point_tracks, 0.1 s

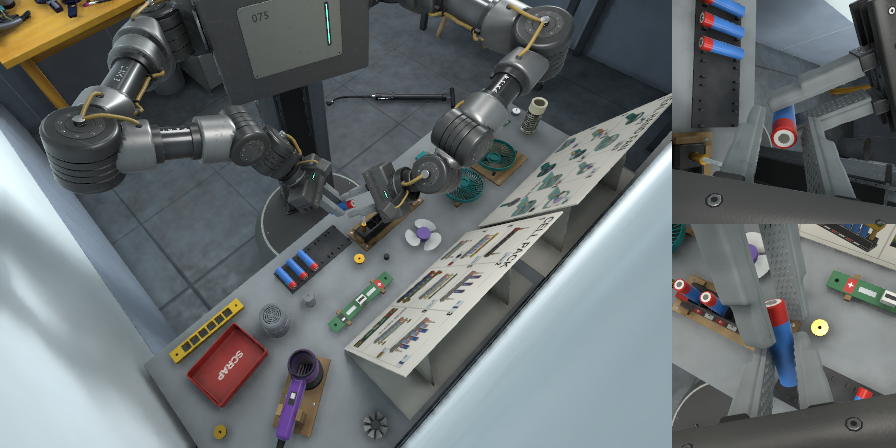R 7 -38 912, 65 48 59, -17 84 -51, 17. L 31 -42 896, -74 24 63, -42 -89 -16, 30. Base. Camera 924, -6 -52 -85
0: (299.5, 175.4, 0.842)
1: (339.4, 198.7, 0.922)
2: (336.6, 212.5, 0.903)
10: (396.0, 187.3, 0.820)
11: (344.7, 193.0, 0.892)
12: (354.4, 213.9, 0.900)
base: (0.000, 0.000, 0.000)

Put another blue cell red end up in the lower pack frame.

0: (299.5, 175.3, 0.842)
1: (338.7, 201.8, 0.917)
2: (337.2, 209.3, 0.907)
10: (395.9, 187.5, 0.820)
11: (347.6, 199.4, 0.895)
12: (351.5, 207.8, 0.898)
